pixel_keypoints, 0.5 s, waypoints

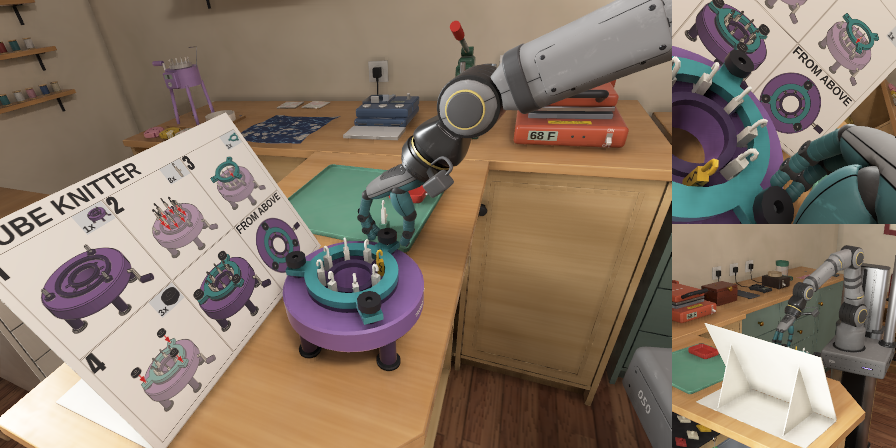R 75 16 546, 12 85 51, -83 -20 53, 36, tips 13 14 104, 18 63 105, 3 63 105. Base. Camera 425, -11 -85 -52

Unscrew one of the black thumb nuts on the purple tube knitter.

R546395498552528486548499513t500500500i500500500m500500500
